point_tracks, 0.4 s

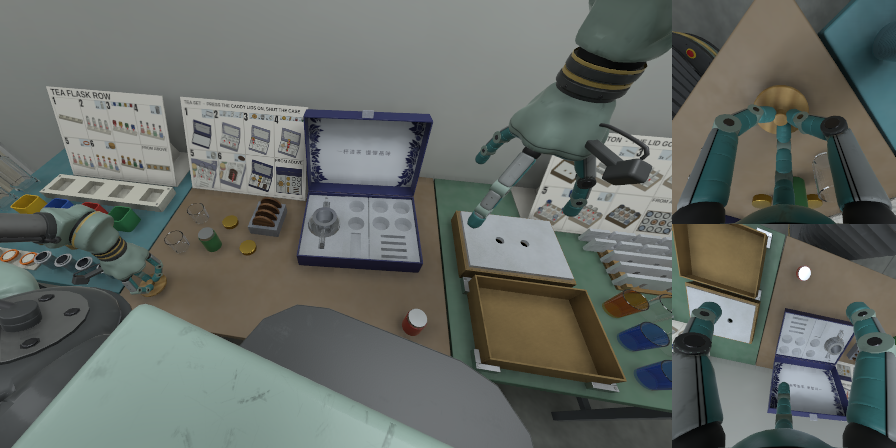R 254 -47 387, 0 61 79, -93 -30 23, 142, tips 0 -82 147, 71 41 147, -71 41 147. L -505 152 718, 0 61 79, -93 -30 22, 10, tips 0 11 146, 16 -10 146, -8 -5 146. Base. Head 22 52. Camera 690, 0 -61 -79
0: (565.2, 114.4, 0.292)
1: (571.0, 206.6, 0.368)
2: (451.6, 176.8, 0.405)
3: (0.000, -0.082, 0.147)
4: (0.071, 0.041, 0.147)
5: (-0.071, 0.041, 0.147)
10: (121.1, 256.5, 0.622)
11: (145.1, 277.0, 0.721)
12: (153.6, 280.8, 0.714)
13: (0.000, 0.011, 0.146)
14: (0.016, -0.010, 0.146)
15: (-0.008, -0.005, 0.146)
base: (0.000, 0.000, 0.000)
head: (0.380, 0.915)

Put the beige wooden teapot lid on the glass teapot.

0: (565.2, 114.4, 0.292)
1: (571.0, 206.7, 0.368)
2: (451.6, 176.9, 0.405)
10: (111.1, 242.3, 0.581)
11: (139.6, 266.9, 0.678)
12: (145.6, 269.5, 0.674)
13: (0.000, 0.002, 0.142)
14: (0.005, -0.001, 0.140)
15: (0.002, 0.001, 0.140)
head: (0.382, 0.914)
